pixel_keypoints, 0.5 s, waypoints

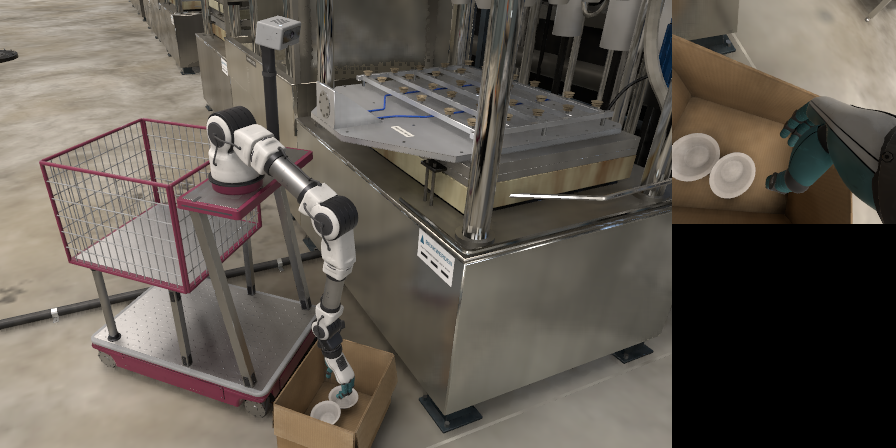R 3 521 1711, -28 70 66, 70 61 -36, 55, tips 15 11 124, 22 83 126, 4 78 126, -12 80 122. Camera 1537, 0 -88 -48

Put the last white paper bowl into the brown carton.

R510666468488681473511715466t500486500i500512500m500518500r500516499
